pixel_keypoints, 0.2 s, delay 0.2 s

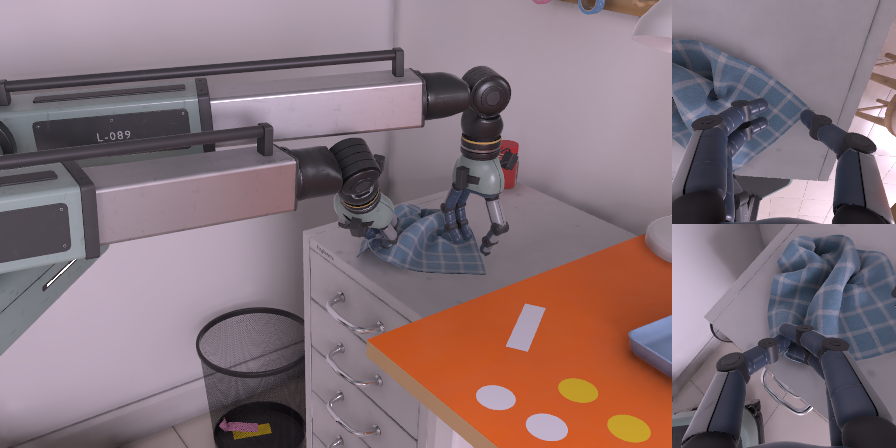R 57 17 1268, 14 38 91, 95 20 -23, 0, tips 0 -2 143, 12 3 146, -12 11 145. L 219 24 1250, 2 89 46, 58 37 -72, 35, tips 0 26 145, 12 -25 147, -12 -25 146. Camera 1271, 0 -90 -44

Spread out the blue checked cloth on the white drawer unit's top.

R526470500528512500540516500t500505498i500493497m500495498 L639446511643558510622540508t500500500i500500500m500500500
